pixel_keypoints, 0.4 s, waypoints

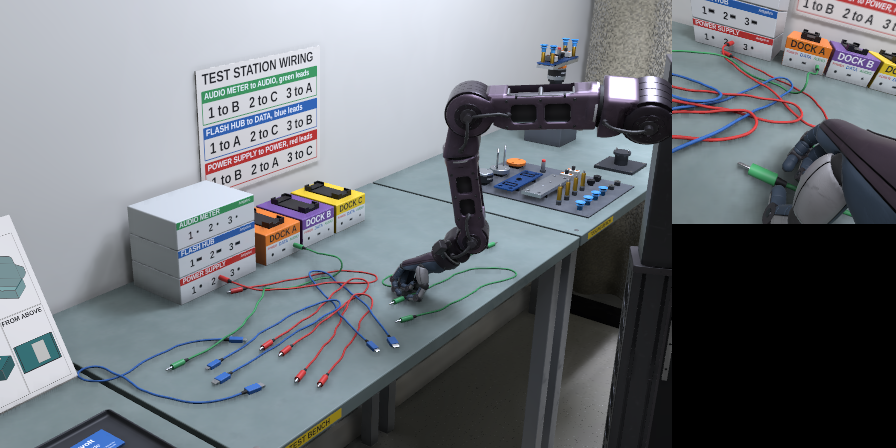R 139 156 1760, -34 94 4, -66 -28 70, 8, tips 14 24 91, 15 54 91, 6 36 63, -8 34 55, -18 33 50. Base. Camera 1642, 1 -93 -37

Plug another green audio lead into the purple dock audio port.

R586533501570616502562611500t500502500i500498500m500500500l500500500 B500500500
